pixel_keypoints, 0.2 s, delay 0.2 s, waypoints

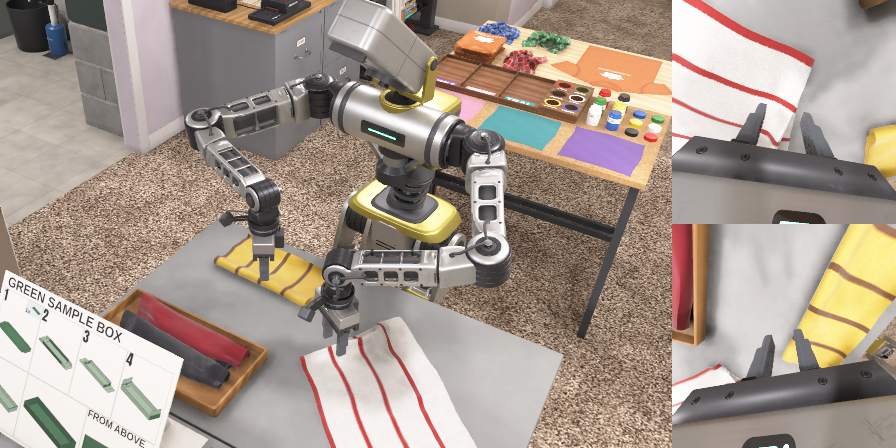R -164 106 1587, -5 80 60, -7 -60 80, 28. L -3 253 1491, -5 80 59, -49 -54 69, 48. Base. Camera 1952, 5 -80 -59

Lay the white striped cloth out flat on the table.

R427506500428578500428557500 L510616505499662505515692506 B500500500
